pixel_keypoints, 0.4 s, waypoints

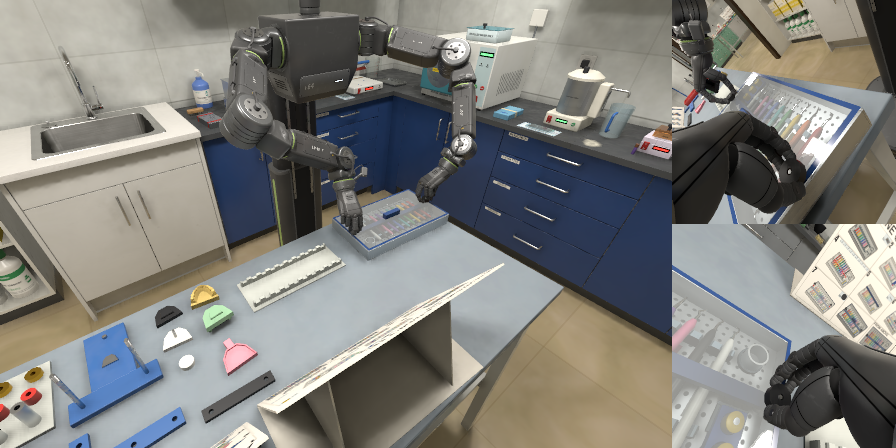R 52 11 975, 0 79 61, 32 58 -75, 18, tips 12 23 104, 21 52 105, 4 54 106, -8 35 47, -18 35 43. L 303 -86 1107, 0 81 59, 95 -18 25, 18, tips 13 -22 104, 20 -53 105, 5 -52 104, -9 -36 47, -18 -35 42. Base. Camera 647, 0 -80 -60

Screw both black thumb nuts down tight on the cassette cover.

R518453501517502494515509506t503521493i497487496m501490496r500501500l500499500 L594413501592461494585460510t501478493i499510497m500506497r500500500l501501501 B500500500
